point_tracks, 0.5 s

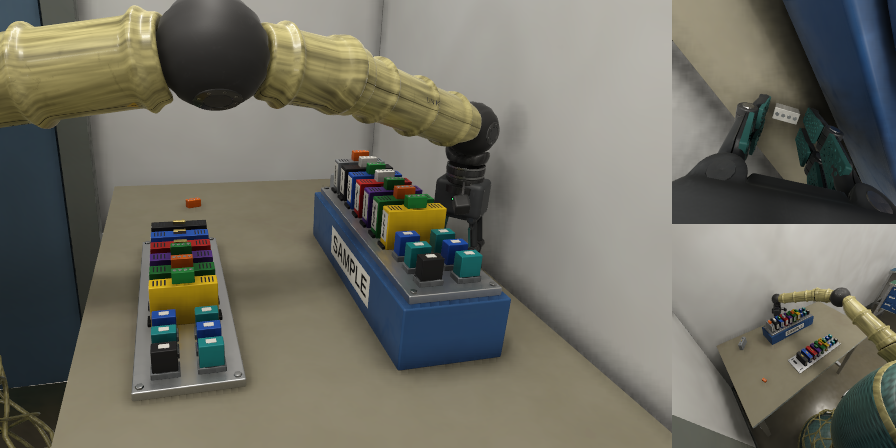R 207 60 1003, -5 93 37, -86 -22 45, 46. Base. Camera 435, 5 -93 -37
0: (461.4, 192.8, 0.958)
1: (470.7, 262.0, 0.988)
2: (434.9, 252.6, 1.017)
base: (0.000, 0.000, 0.000)

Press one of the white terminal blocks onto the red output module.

0: (461.3, 192.4, 0.957)
1: (458.3, 258.4, 0.997)
2: (446.7, 255.4, 1.006)
